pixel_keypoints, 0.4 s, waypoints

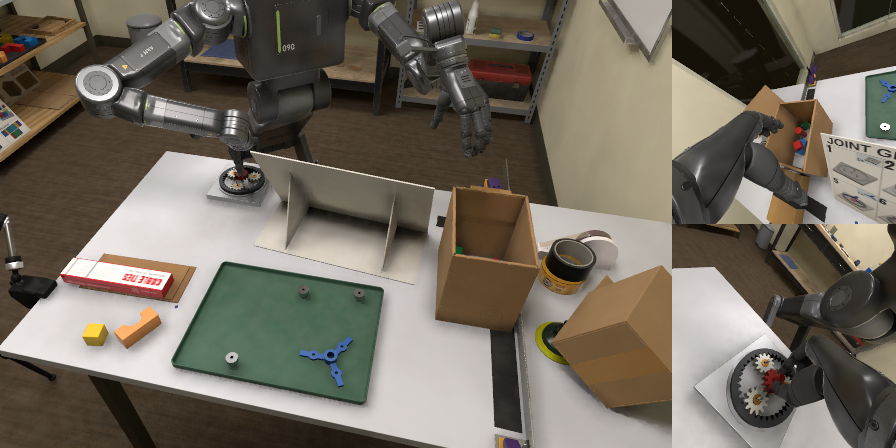R -273 -162 1359, -2 73 68, -6 -68 73, 3, tips 17 34 124, 16 57 126, 7 45 63, -10 43 56, -22 41 51. L 239 -179 974, -2 74 68, -47 -60 64, 96, tips 15 12 123, 21 -106 124, 4 -106 125, -13 -107 122, -28 -104 102. Base. Camera 871, 2 -74 -67

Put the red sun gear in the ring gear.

R400363502405418504405414500t502511497i502489496m500500500r500500500l501500500 L626288500 B500500500
